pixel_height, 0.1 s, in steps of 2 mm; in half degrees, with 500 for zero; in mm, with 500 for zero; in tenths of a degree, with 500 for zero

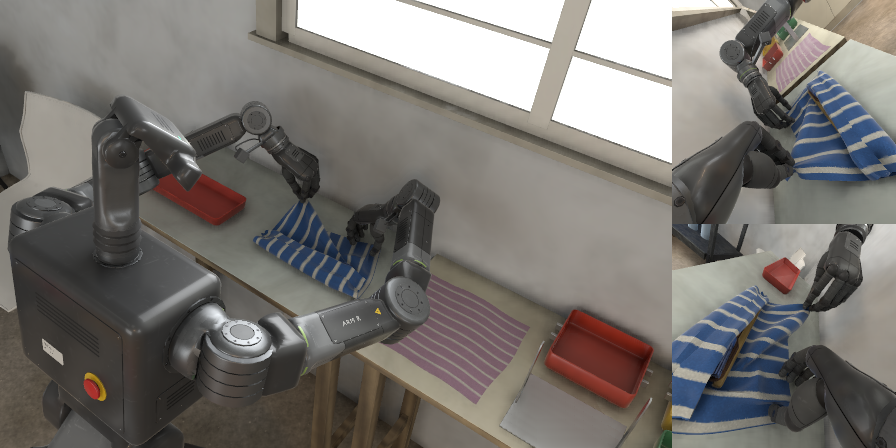R 133 961 1080, -3 100 2, -75 -4 66, 42, tips 15 19 125, 21 75 125, 4 75 125, -13 76 122, -27 78 109. L -20 891 1170, 13 98 12, -89 7 44, 0, tips 14 -42 125, 22 -51 126, 4 -51 126, -12 -47 122, -28 -49 109. Base. Camera 1757, 4 64 77, 100 -7 0

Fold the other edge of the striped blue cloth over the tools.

R363246396500500500501t500500500i500499500m500500500r500500500l500500500 L302195433t505469485i497518492m501509495r500499500l500500500 B500500500
